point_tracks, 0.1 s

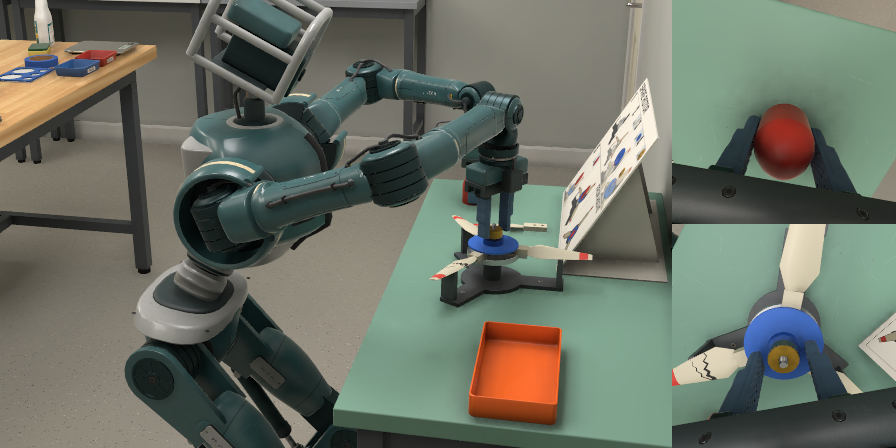R 276 5 1827, 1 93 37, 77 -24 60, 42. L 295 -66 2230, 2 93 36, 23 -36 90, 49. Base. Camera 791, -1 -93 -37
0: (496.6, 160.7, 1.782)
1: (481.0, 230.5, 1.808)
2: (505.2, 221.8, 1.845)
10: (475.2, 137.8, 2.186)
11: (475.4, 186.6, 2.261)
12: (471.6, 197.4, 2.199)
base: (0.000, 0.000, 0.000)

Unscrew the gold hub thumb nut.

0: (497.0, 160.6, 1.783)
1: (476.2, 227.2, 1.823)
2: (510.7, 224.7, 1.832)
10: (475.2, 139.0, 2.188)
11: (475.0, 188.7, 2.258)
12: (471.8, 197.9, 2.204)
